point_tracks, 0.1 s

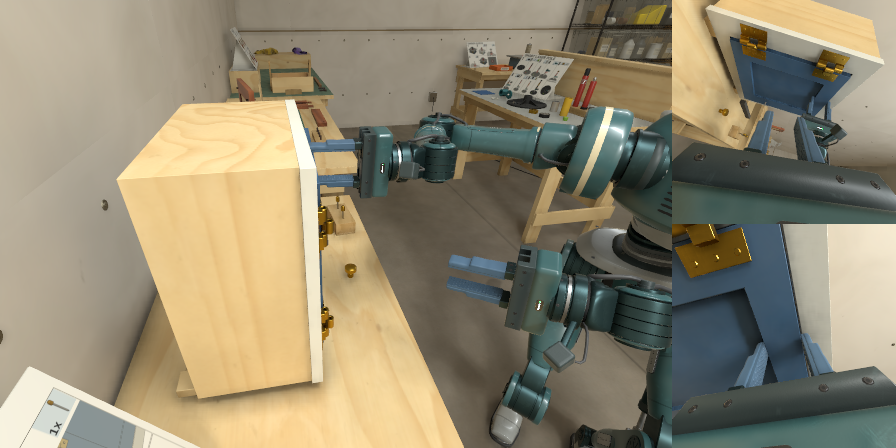R -33 -99 565, -99 4 -10, 1 -85 -53, 47. L 177 73 499, -87 -17 47, -11 -85 -52, 30. Base. Camera 570, 0 -85 -53
0: (386.1, 161.5, 0.577)
1: (315.6, 181.9, 0.583)
2: (315.0, 143.6, 0.547)
10: (551.2, 294.9, 0.443)
11: (457.3, 259.0, 0.486)
12: (454.7, 285.5, 0.512)
base: (0.000, 0.000, 0.000)

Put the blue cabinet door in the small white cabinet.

0: (384.3, 161.9, 0.578)
1: (313.7, 179.1, 0.581)
2: (313.4, 146.6, 0.550)
10: (551.6, 295.0, 0.443)
11: (457.7, 258.8, 0.486)
12: (455.0, 285.4, 0.512)
